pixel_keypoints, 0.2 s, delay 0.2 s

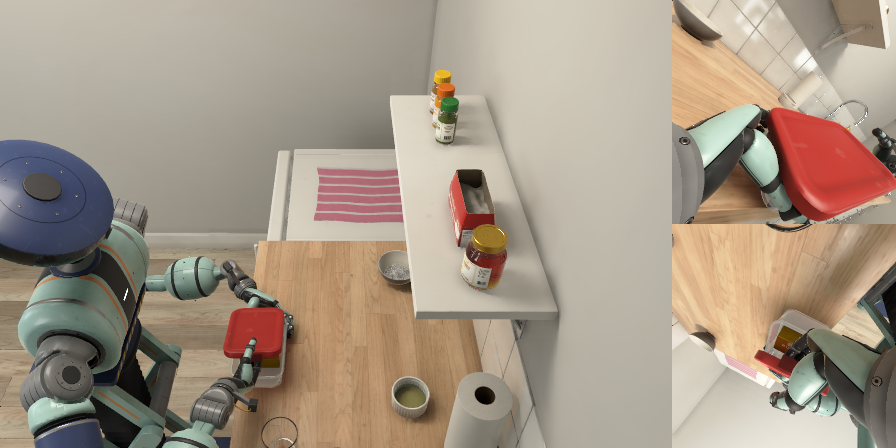R -190 293 1412, 23 -80 55, 6 58 81, 41, tips 15 19 124, 21 74 125, 4 75 125, -13 75 122. L -190 282 1576, 0 80 -60, -100 0 0, 96, tips 14 24 117, 20 -114 119, 4 -112 121, -12 -110 120. Camera 1308, 0 -74 -68

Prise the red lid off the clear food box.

R402749497418674514421691503t500506500i500492500m500493500r500492500 L430599500t500499500i501500500m500500500
